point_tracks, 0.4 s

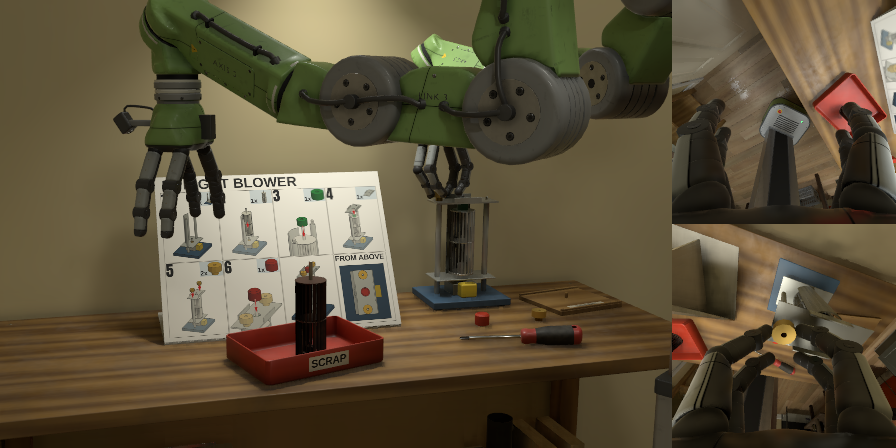R 210 -66 1607, 8 100 5, 84 -9 54, 23, tips 18 -19 147, 18 20 147, -18 19 147, -18 -19 146. L -202 -9 1089, 0 98 18, 30 -17 94, 126, tips 18 74 147, 18 -74 147, -18 -74 147, -18 74 147. Base. Camera 1298, 0 -98 -18
0: (439.0, 126.8, 1.601)
1: (434.9, 189.7, 1.596)
2: (452.0, 188.1, 1.619)
3: (0.018, -0.019, 0.147)
4: (0.018, 0.020, 0.147)
5: (-0.018, 0.019, 0.147)
6: (-0.018, -0.019, 0.146)
10: (178.0, 124.3, 1.068)
11: (205.7, 207.8, 1.158)
12: (153.1, 225.9, 1.021)
13: (0.018, 0.074, 0.147)
14: (0.018, -0.074, 0.147)
15: (-0.018, -0.074, 0.147)
16: (-0.018, 0.074, 0.147)
base: (0.000, 0.000, 0.000)

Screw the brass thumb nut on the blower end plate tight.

0: (439.0, 127.0, 1.602)
1: (431.7, 189.3, 1.605)
2: (445.5, 189.3, 1.605)
3: (0.018, -0.004, 0.142)
4: (0.018, -0.001, 0.140)
5: (-0.018, -0.002, 0.140)
6: (-0.018, 0.000, 0.140)
10: (178.0, 124.3, 1.068)
11: (205.8, 207.8, 1.158)
12: (153.1, 225.9, 1.021)
